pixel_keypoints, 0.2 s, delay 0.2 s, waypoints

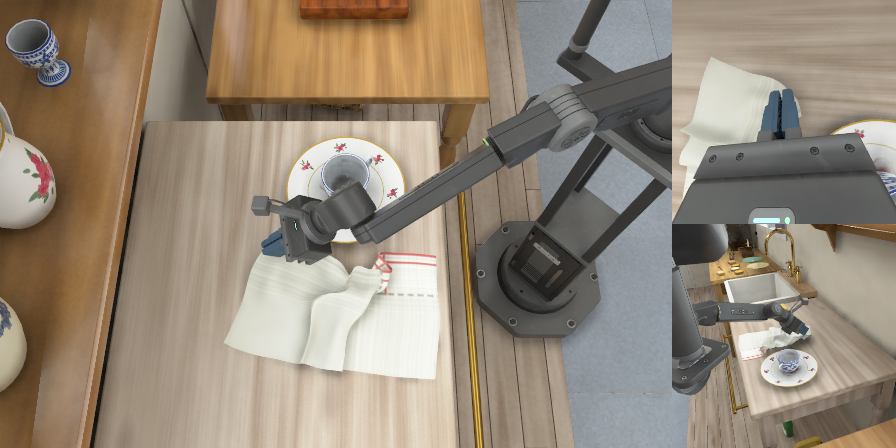R -102 39 1041, -68 38 62, -17 -91 37, 2. Camera 1039, -2 -40 -92

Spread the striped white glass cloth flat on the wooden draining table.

R484490490432543482430521483
